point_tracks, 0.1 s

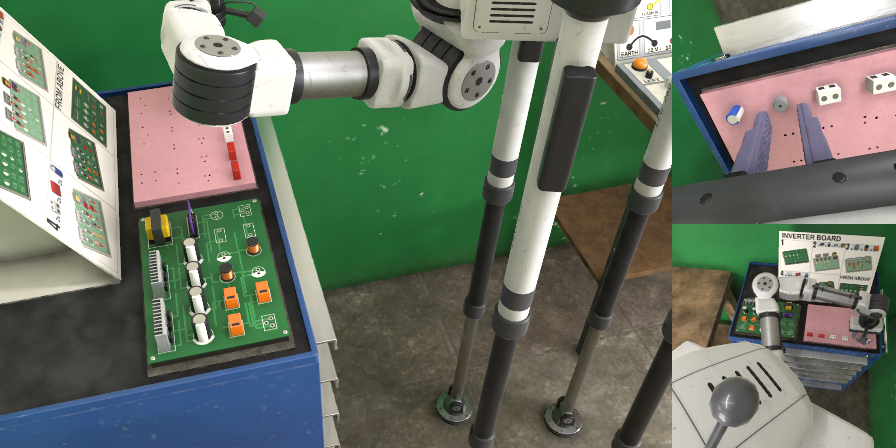R -210 -241 1284, 2 72 69, 23 67 -70, 27. Base. Camera 1732, -2 -72 -70
0: (205.8, 23.3, 1.200)
1: (213.9, 78.4, 1.300)
2: (217.0, 92.8, 1.267)
base: (0.000, 0.000, 0.000)

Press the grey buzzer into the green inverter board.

0: (207.7, 30.3, 1.212)
1: (215.5, 84.4, 1.311)
2: (218.6, 98.8, 1.279)
